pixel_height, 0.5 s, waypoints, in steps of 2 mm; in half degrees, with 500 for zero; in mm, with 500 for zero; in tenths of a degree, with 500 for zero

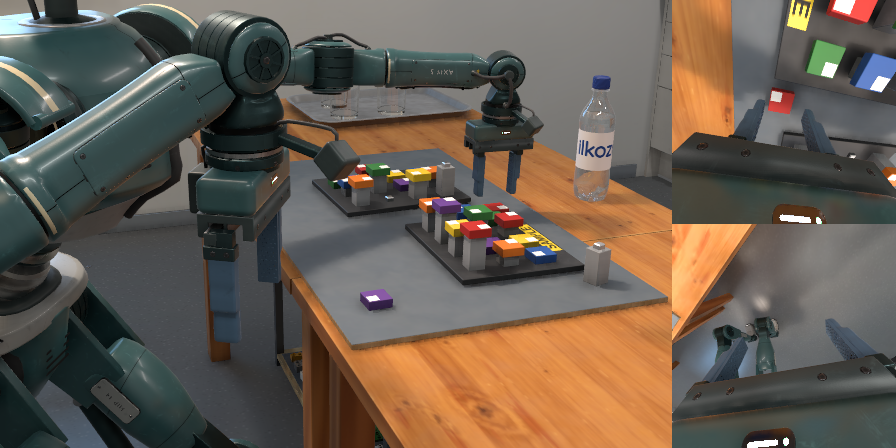R -74 335 717, 0 100 0, -21 0 -98, 110. L 282 509 1543, -2 100 0, -96 -1 -27, 52. Base. Camera 1308, 0 35 94, 100 0 0

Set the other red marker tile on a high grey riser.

R249295487 L495204383500498499501 B500500500
